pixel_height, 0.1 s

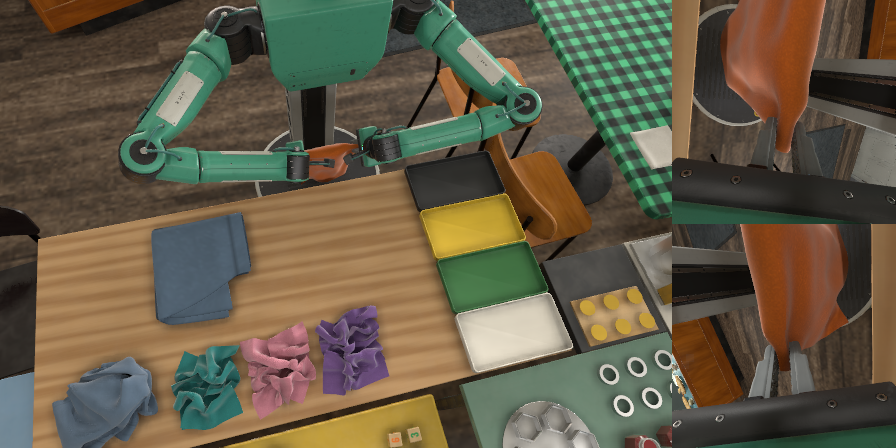R -73 1198 760, -1 78 63, 19 62 -76, 13. L 100 1199 806, -35 77 53, -20 -61 76, 16. Base. Camera 1293, 3 91 41, 100 -3 0

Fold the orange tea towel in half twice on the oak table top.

R299159081500500500496 L354148080500500500495 B500500500
